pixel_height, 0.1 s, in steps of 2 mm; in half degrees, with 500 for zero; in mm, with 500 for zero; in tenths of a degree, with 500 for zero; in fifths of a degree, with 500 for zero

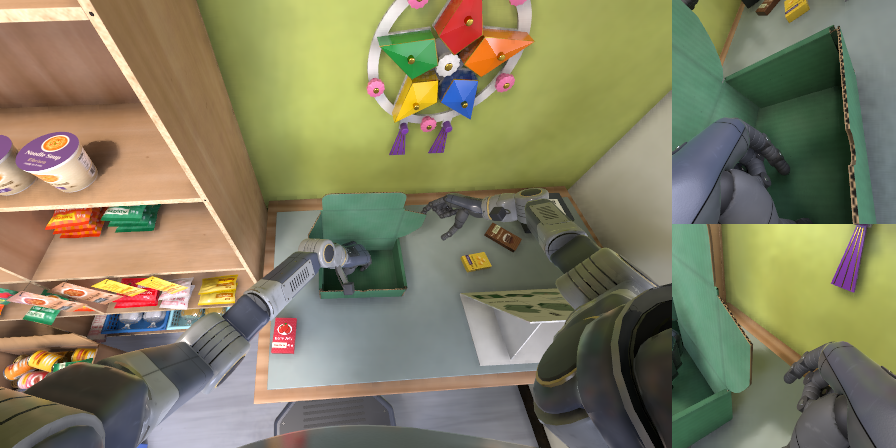R 280 705 456, -50 85 -18, -55 -15 82, 50, tips 15 3 125, 15 91 126, 6 43 74, -10 40 66, -21 39 60. L 59 823 361, -1 100 0, -86 -1 -50, 32, tips 17 -10 125, 16 -69 124, 7 -43 74, -10 -41 65, -21 -39 59. Base. Head -6 57. Camera 1688, 0 84 54, 100 0 0

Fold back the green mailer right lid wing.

R434222491500500500499t500500500i500500500m500500500r500500500l500500501 L354275424500501499530t496513499i498464498m500500500r500500500l500500501 B500500500
